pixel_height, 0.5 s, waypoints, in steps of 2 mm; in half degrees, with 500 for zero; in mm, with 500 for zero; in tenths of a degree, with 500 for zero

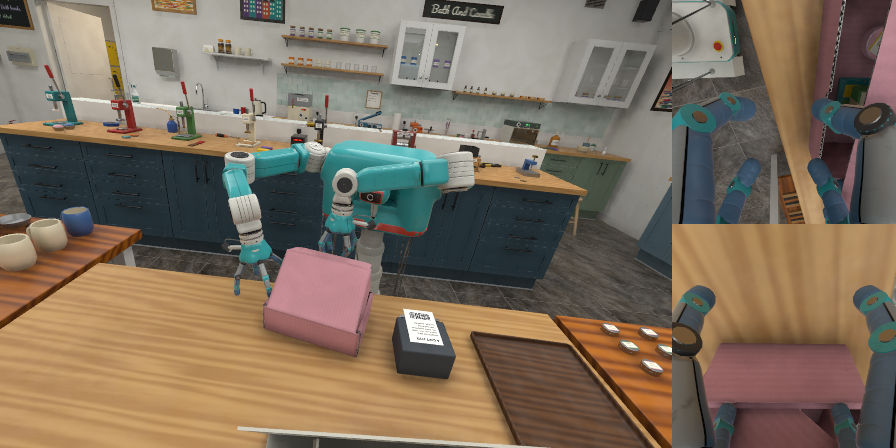R -156 507 692, 22 97 -7, 86 -16 49, 126, tips 0 -70 124, 70 0 123, 0 70 123, -70 0 123. L 44 441 772, -2 100 -5, 48 -4 -87, 59, tips 0 36 123, 36 0 123, 0 -36 123, -37 0 124. Base. Camera 1387, 4 41 91, 100 -9 0

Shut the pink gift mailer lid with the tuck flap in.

R262282438501500501496t500500500i500500500m500496501r505500501 L334258464499500500501t500500500i500500500m500500500r498500500 B500500500
